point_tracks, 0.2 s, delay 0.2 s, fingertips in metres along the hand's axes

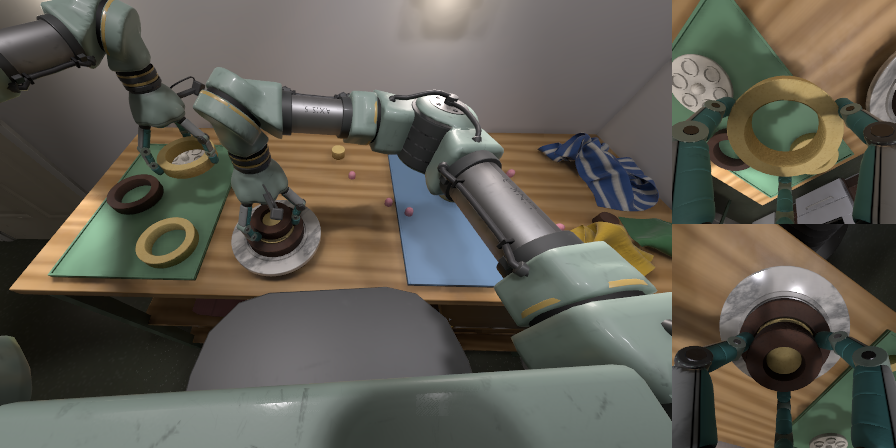R -133 -11 512, 0 58 81, -100 -2 1, 77, tips 0 -46 147, 41 23 147, -41 23 147. L -347 -162 566, 0 59 81, 98 17 -12, 118, tips 0 69 147, 59 -32 148, -57 -31 148. Base. Camera 509, 0 -58 -81
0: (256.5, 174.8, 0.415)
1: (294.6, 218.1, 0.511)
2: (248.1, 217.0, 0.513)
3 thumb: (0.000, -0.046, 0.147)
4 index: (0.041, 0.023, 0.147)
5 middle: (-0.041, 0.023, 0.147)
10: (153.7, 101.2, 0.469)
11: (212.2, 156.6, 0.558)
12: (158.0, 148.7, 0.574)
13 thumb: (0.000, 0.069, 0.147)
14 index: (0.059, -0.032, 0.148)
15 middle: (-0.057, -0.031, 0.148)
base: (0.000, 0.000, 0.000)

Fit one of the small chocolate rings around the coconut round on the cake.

0: (258.3, 179.3, 0.423)
1: (291.8, 221.0, 0.520)
2: (253.1, 220.1, 0.521)
3 thumb: (0.000, -0.040, 0.146)
4 index: (0.031, 0.018, 0.145)
5 middle: (-0.031, 0.019, 0.146)
10: (153.6, 101.0, 0.469)
11: (209.1, 156.1, 0.559)
12: (160.8, 149.0, 0.573)
13 thumb: (0.000, 0.053, 0.149)
14 index: (0.041, -0.019, 0.149)
15 middle: (-0.041, -0.018, 0.149)
